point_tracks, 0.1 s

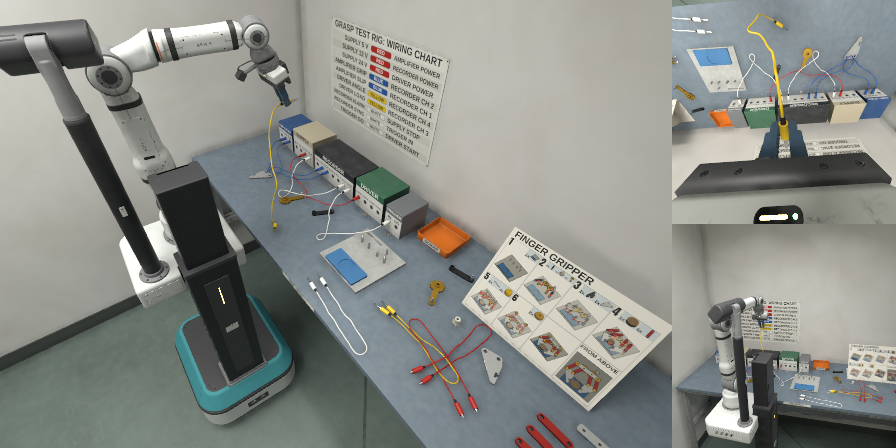R -161 -389 1162, 26 55 79, -60 -55 58, 12. Base. Camera 1015, 1 -73 -68
0: (268.5, 66.0, 1.067)
1: (286.7, 101.6, 1.153)
2: (281.3, 98.0, 1.172)
base: (0.000, 0.000, 0.000)

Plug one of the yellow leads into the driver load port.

0: (268.7, 66.6, 1.069)
1: (285.9, 101.4, 1.157)
2: (282.6, 99.2, 1.169)
